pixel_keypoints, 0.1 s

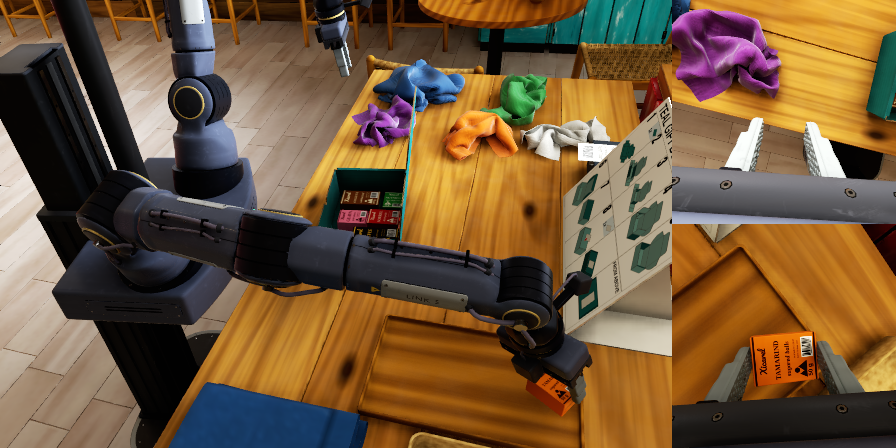R 318 227 810, 42 65 63, 60 32 -73, 63. L 23 -388 1381, 26 76 59, -13 63 -76, 40. Base. Camera 808, -9 -77 -63

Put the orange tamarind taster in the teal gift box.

R700665497695709494739750502 L496194500 B500500500
